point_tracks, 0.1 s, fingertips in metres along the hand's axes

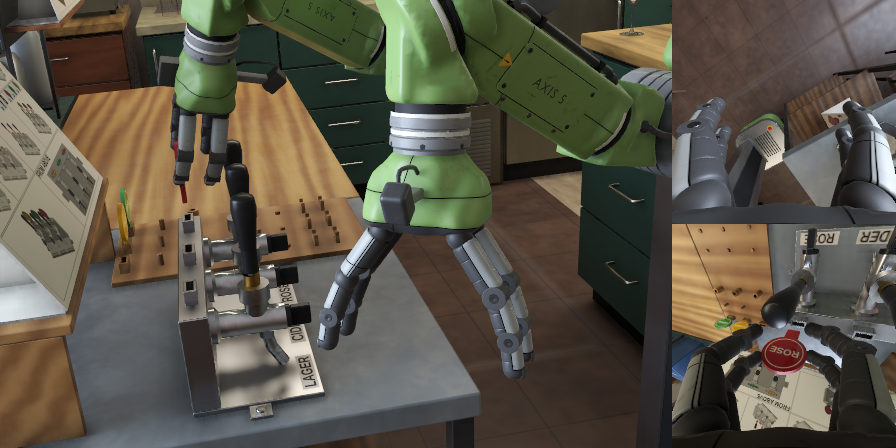R -174 -80 1004, -23 75 63, 19 67 -72, 46, tips 19 -31 146, 18 31 146, -18 33 147, -18 -34 147. L 69 91 644, 0 98 21, -92 -9 38, 126, tips 18 74 147, 18 -74 147, -18 -74 147, -18 74 147. Base. Camera 501, -7 -92 -38
0: (205.6, 73.4, 0.929)
1: (191.1, 141.7, 1.028)
2: (194.6, 174.4, 0.980)
3 thumb: (0.019, -0.031, 0.146)
4 index: (0.018, 0.031, 0.146)
5 middle: (-0.018, 0.033, 0.147)
6 ring: (-0.018, -0.034, 0.147)
10: (427.5, 187.5, 0.619)
11: (337.7, 326.0, 0.672)
12: (516.8, 351.9, 0.616)
13 thumb: (0.018, 0.074, 0.147)
14 index: (0.018, -0.074, 0.147)
15 middle: (-0.018, -0.074, 0.147)
16 ring: (-0.018, 0.074, 0.147)
base: (0.000, 0.000, 0.000)

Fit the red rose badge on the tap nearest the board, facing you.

0: (205.7, 73.1, 0.929)
1: (191.3, 141.5, 1.028)
2: (194.9, 174.2, 0.980)
5 middle: (-0.018, 0.014, 0.143)
6 ring: (-0.018, -0.013, 0.143)
10: (428.2, 187.4, 0.619)
11: (338.2, 325.9, 0.672)
12: (517.4, 351.9, 0.616)
